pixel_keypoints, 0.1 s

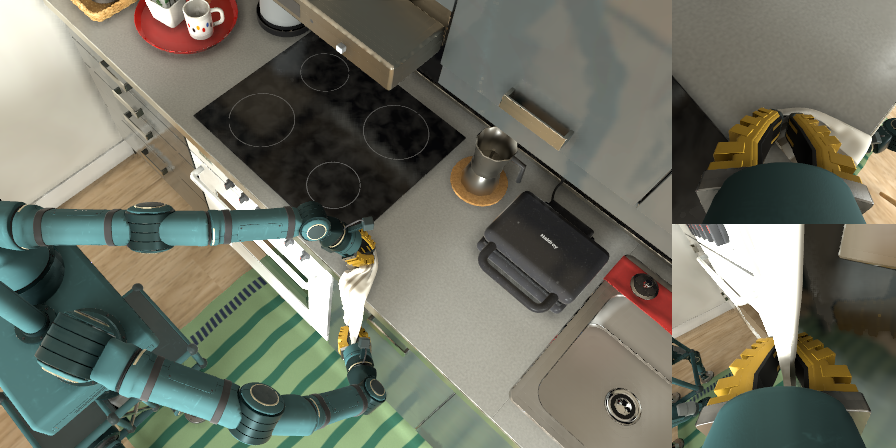R 39 282 1561, -19 -66 73, 98 -16 11, 1. L 76 70 1431, 66 39 64, -9 89 -45, 6. Camera 2226, 3 -45 -89

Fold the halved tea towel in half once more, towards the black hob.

R524715500509659500520657501 L498515504530552503531534505
